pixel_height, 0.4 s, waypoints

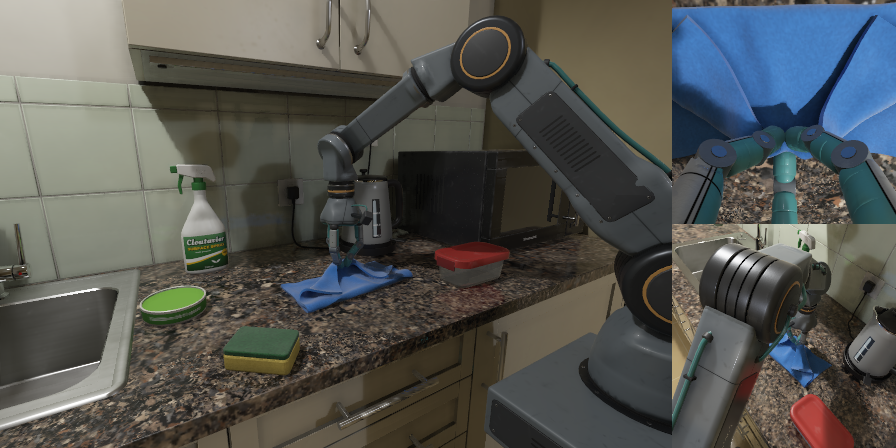R 11 249 706, 1 100 -1, -100 1 -7, 3, tips 0 -8 148, 7 5 147, -10 7 145. Camera 297, 0 22 97, 100 2 0

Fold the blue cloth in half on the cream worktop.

R339266030501500500532t500530479i466479468m530482475
